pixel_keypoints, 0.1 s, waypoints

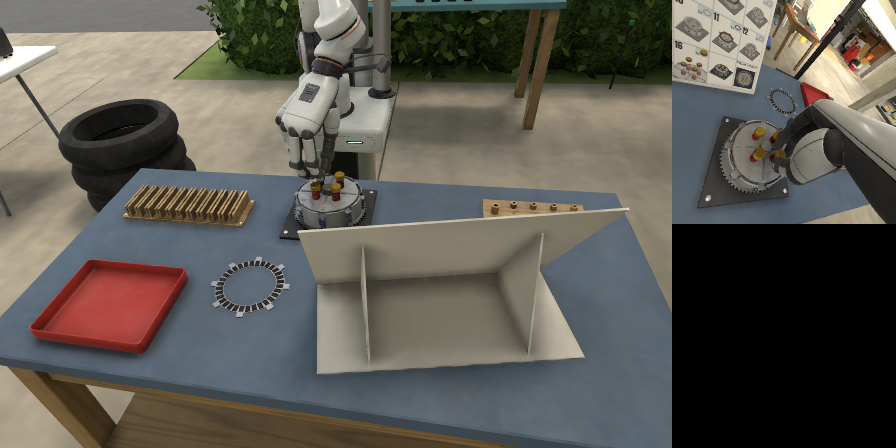R -35 -120 980, 7 77 64, -59 55 -59, 10, tips 23 51 176, 34 83 178, 8 82 178, -14 61 80, -31 59 72. Base. Camera 636, -7 -77 -64

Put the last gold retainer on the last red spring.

R477342500487415493479419507t499513496i498493498m500494498r500500500l501499500 B500501500
